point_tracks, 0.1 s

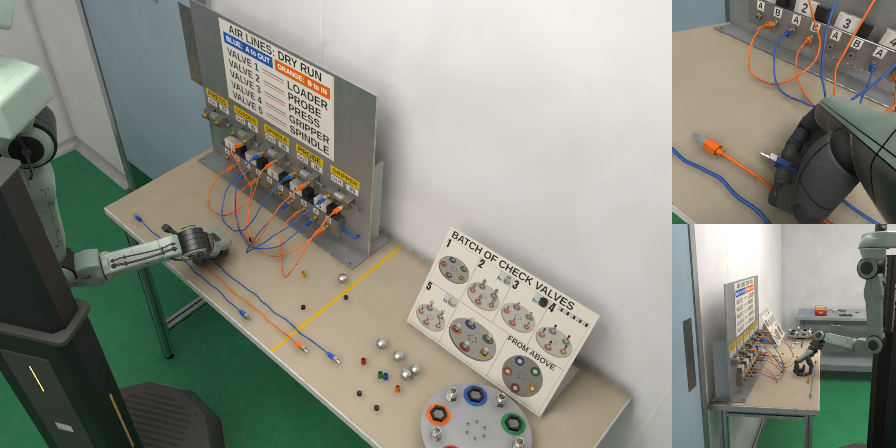R -394 99 1994, -31 57 76, 57 -53 63, 1, tips 22 41 128, 24 70 130, 8 53 89, -13 48 80. Base. Camera 1464, 0 -71 -70
0: (211.2, 233.8, 1.902)
1: (202.0, 257.8, 1.987)
2: (206.9, 253.8, 2.001)
3: (0.022, 0.041, 0.128)
4: (0.024, 0.070, 0.130)
5: (0.008, 0.053, 0.089)
6: (-0.013, 0.048, 0.080)
base: (0.000, 0.000, 0.000)

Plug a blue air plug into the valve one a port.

0: (211.0, 232.5, 1.899)
1: (201.9, 256.5, 1.984)
2: (206.5, 252.8, 1.997)
3: (0.023, 0.044, 0.127)
4: (0.025, 0.066, 0.129)
5: (0.008, 0.053, 0.087)
6: (-0.013, 0.049, 0.077)
